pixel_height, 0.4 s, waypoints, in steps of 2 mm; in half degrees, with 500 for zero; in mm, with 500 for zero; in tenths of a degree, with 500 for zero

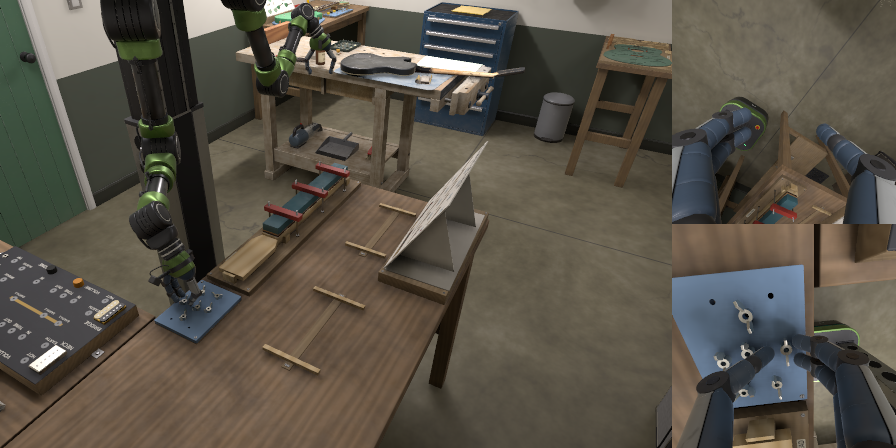R -384 891 930, -5 100 2, -87 -5 48, 20, tips 0 -19 145, 12 17 146, -12 18 146. L -56 640 2073, 0 100 0, 100 0 2, 71, tips 0 45 145, 12 -43 146, -12 -44 146. Base. Camera 1787, 1 57 82, 100 -2 0

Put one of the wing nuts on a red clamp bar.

R183298446500500500499t500500500i500501500m500500500 L319069574t500501499i500500500m500500500 B500500500
